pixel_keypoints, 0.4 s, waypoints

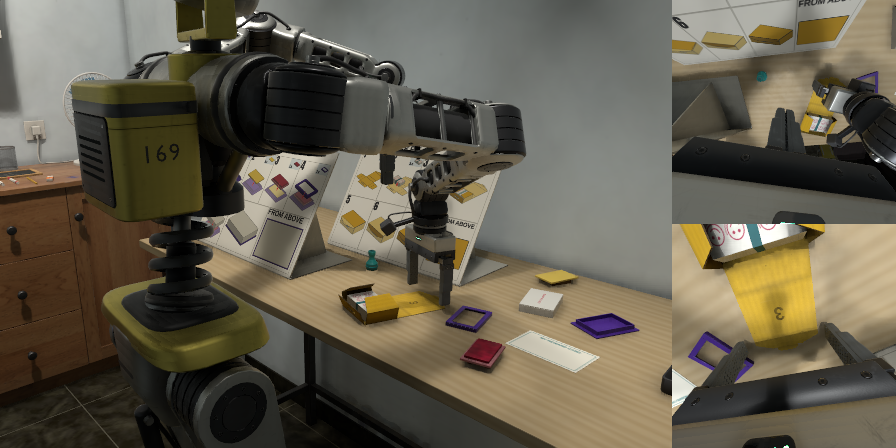R 183 127 1146, 1 96 27, -40 -24 89, 108. L 107 -96 1215, 1 96 27, 40 25 -88, 1. Base. Camera 461, -1 -96 -27

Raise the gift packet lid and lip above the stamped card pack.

R592521504608624505574590504 L550345500553432498546429502 B500500500
